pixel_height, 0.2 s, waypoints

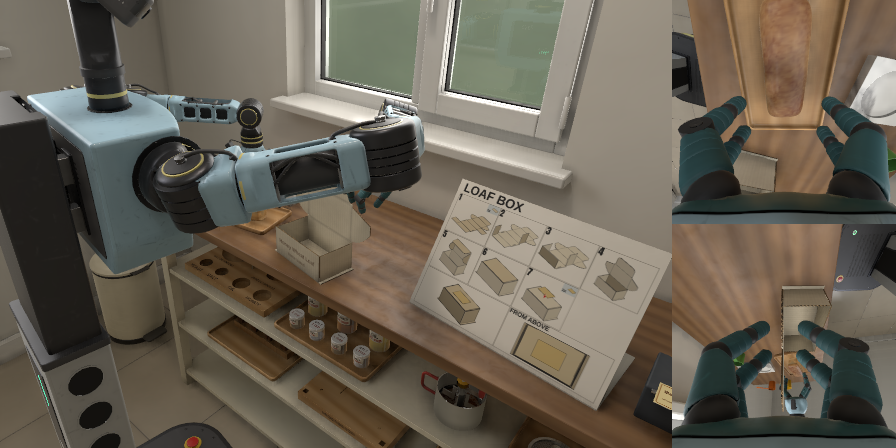R 77 510 1033, -22 94 26, -77 0 -64, 28, tips 18 -22 131, 19 22 131, -19 22 131, -19 -22 131. L -217 622 1316, 0 100 0, 50 0 87, 78, tips 19 47 131, 19 -47 131, -19 -47 131, -19 47 131. Base. Camera 718, 1 48 87, 100 -2 0

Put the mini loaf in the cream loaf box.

R365200207500500500501i500500500m500499500r500501500 L255203051500499500500t500500500i500500500m500500500r500500500 B500500500
